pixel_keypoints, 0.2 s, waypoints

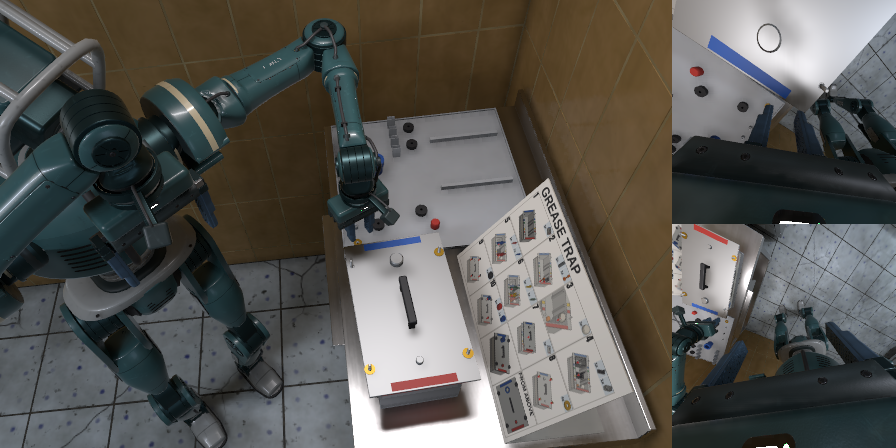R -208 28 704, 7 56 83, -72 60 -34, 110. L 49 13 1148, 7 56 82, -87 44 -23, 31. Base. Camera 1144, -7 -56 -83

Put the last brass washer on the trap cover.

R300444500376485500291580500 L520442538511500536532487534 B500500500
